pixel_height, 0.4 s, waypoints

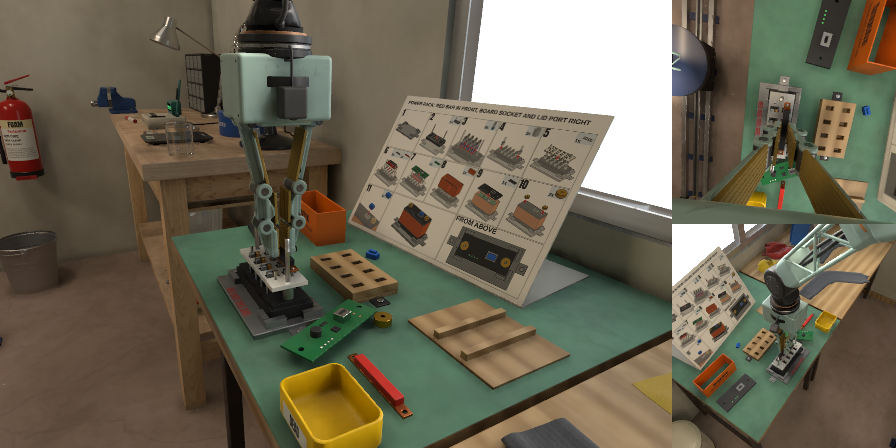R -75 231 580, 0 100 0, 88 0 48, 11. Camera 325, 1 34 94, 100 -2 0

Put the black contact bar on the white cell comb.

R278238091500500500489
